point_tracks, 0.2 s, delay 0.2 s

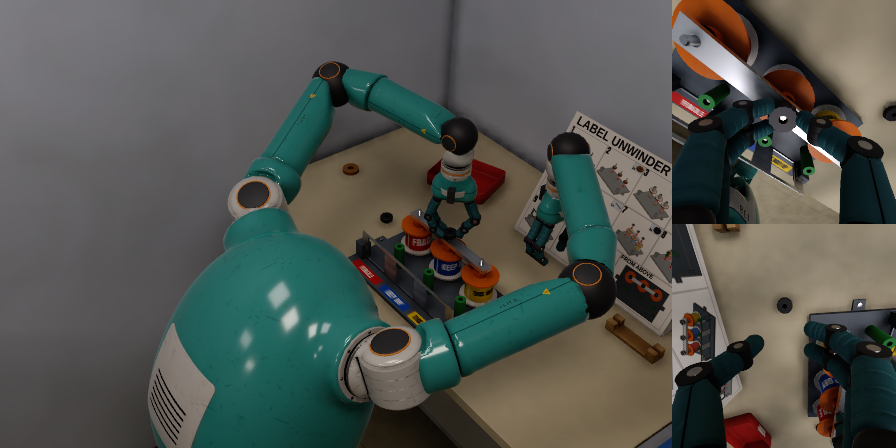R 423 52 1680, 2 77 63, -84 36 -41, 38, tips 0 -28 145, 12 27 147, -12 27 146. L 239 13 1776, 2 77 63, 95 18 -24, 19, tips 0 19 144, 12 -17 146, -12 -17 145. Base. Camera 2104, -2 -78 -63
0: (558.5, 201.2, 1.604)
1: (560.4, 243.9, 1.692)
2: (538.9, 254.8, 1.668)
3: (0.000, -0.028, 0.145)
4: (0.012, 0.027, 0.147)
5: (-0.012, 0.027, 0.146)
10: (453.8, 183.0, 1.700)
11: (459.0, 230.9, 1.771)
12: (440.4, 227.5, 1.781)
13: (0.000, 0.019, 0.144)
14: (0.012, -0.017, 0.146)
15: (-0.012, -0.017, 0.145)
base: (0.000, 0.000, 0.000)

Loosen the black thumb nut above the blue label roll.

0: (558.5, 201.1, 1.604)
1: (560.4, 243.9, 1.692)
2: (539.0, 254.7, 1.668)
4: (0.012, 0.027, 0.146)
5: (-0.012, 0.026, 0.146)
10: (453.7, 182.4, 1.700)
11: (453.9, 226.4, 1.781)
12: (445.3, 231.1, 1.770)
13: (0.000, -0.007, 0.131)
14: (0.012, 0.004, 0.137)
15: (-0.012, 0.002, 0.138)
